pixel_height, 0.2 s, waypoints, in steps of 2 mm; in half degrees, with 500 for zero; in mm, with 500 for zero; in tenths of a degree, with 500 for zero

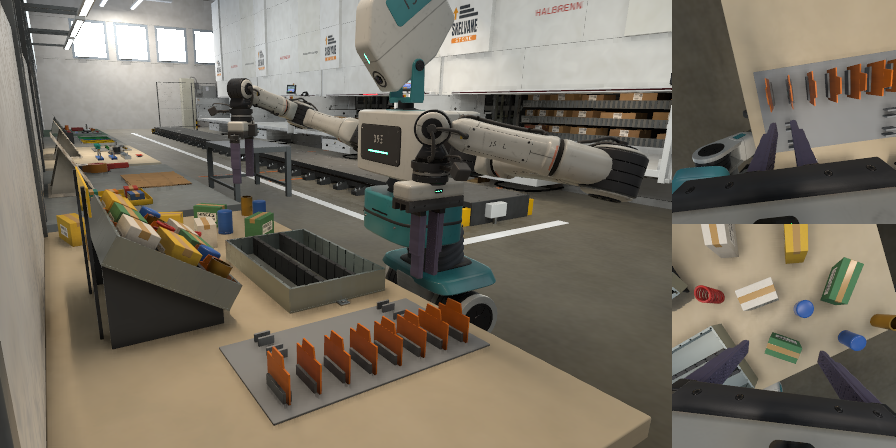R -283 222 1436, 0 100 0, 9 0 100, 128. L 166 299 822, -1 100 0, -85 -1 -52, 24. Base. Camera 1259, 0 25 97, 100 -1 0

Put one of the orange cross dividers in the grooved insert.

R243175519500500500500 L445273480499500499500 B500500500
